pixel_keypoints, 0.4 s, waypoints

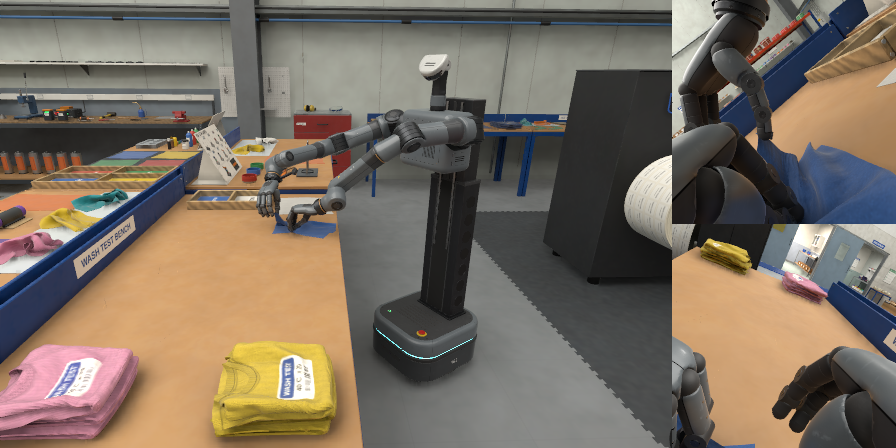R -250 -46 1654, 15 99 8, -37 13 -92, 40, tips 15 19 123, 26 75 124, 6 75 125, -15 76 121. L -167 12 1668, -41 82 39, 89 46 -3, 0, tips 15 -46 121, 24 -51 125, 6 -51 124, -13 -48 121. Base. Camera 606, 1 -94 -35

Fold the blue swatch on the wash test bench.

R430439518445479514434482509t501497500i500501500m500501500r500501500 L469468501460507501456503501t507474486i498520491m500510495r500500500 B500500500
